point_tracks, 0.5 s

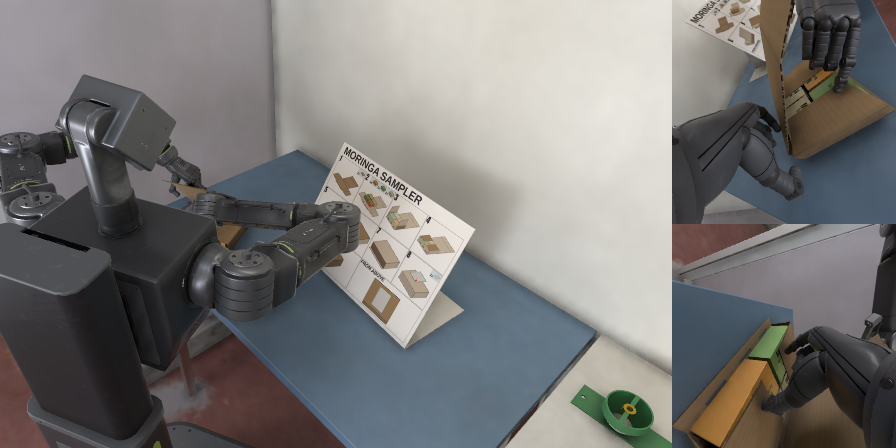R -351 11 1354, 15 29 95, -95 -23 22, 46, tips 10 0 104, 12 81 105, 5 37 63, -8 34 56, -18 33 50. L -401 -72 1442, -4 79 62, -98 -15 12, 36, tips 13 -6 94, 12 -73 96, 5 -36 63, -8 -33 56, -18 -33 50. Base. Camera 1709, 4 -79 -62
0: (178.8, 213.0, 1.241)
1: (210.3, 230.4, 1.347)
2: (187.3, 224.5, 1.361)
3: (0.010, 0.000, 0.104)
4: (0.012, 0.081, 0.105)
5: (0.005, 0.037, 0.063)
6: (-0.008, 0.034, 0.056)
7: (-0.018, 0.033, 0.050)
10: (182.6, 159.1, 1.368)
11: (179.0, 195.4, 1.446)
12: (198.3, 198.3, 1.439)
13: (0.013, -0.006, 0.094)
14: (0.012, -0.073, 0.096)
15: (0.005, -0.036, 0.063)
16: (-0.008, -0.033, 0.056)
17: (-0.018, -0.033, 0.050)
base: (0.000, 0.000, 0.000)

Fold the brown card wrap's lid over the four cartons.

0: (180.3, 215.0, 1.248)
1: (209.0, 232.0, 1.355)
2: (191.4, 227.5, 1.366)
3: (0.019, 0.005, 0.104)
4: (0.017, 0.076, 0.107)
6: (-0.009, 0.034, 0.056)
10: (172.1, 150.9, 1.292)
11: (166.6, 190.6, 1.366)
12: (191.4, 192.0, 1.365)
13: (0.013, -0.001, 0.100)
14: (0.014, -0.080, 0.103)
17: (-0.018, -0.033, 0.049)
